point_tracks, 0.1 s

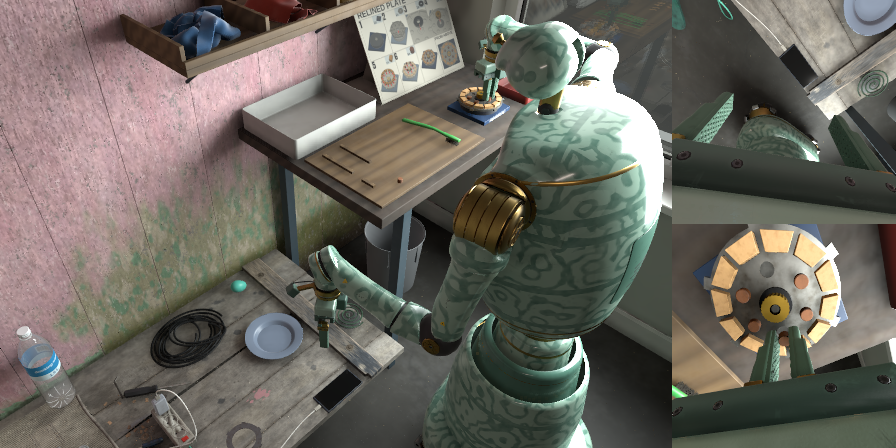R 479 -404 1763, 1 75 66, 87 -33 36, 13. L -18 250 1409, 1 75 66, 16 -65 74, 110. Base. Camera 1746, 0 -75 -66
0: (494.3, 58.2, 1.684)
1: (483.6, 95.6, 1.758)
2: (491.7, 93.1, 1.769)
10: (326.9, 290.6, 1.330)
11: (331.9, 303.3, 1.458)
12: (323.0, 343.9, 1.361)
base: (0.000, 0.000, 0.000)

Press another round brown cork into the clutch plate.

0: (494.2, 60.3, 1.688)
1: (484.0, 97.4, 1.762)
2: (490.6, 95.3, 1.772)
10: (326.9, 290.7, 1.330)
11: (331.9, 303.4, 1.458)
12: (323.0, 343.9, 1.361)
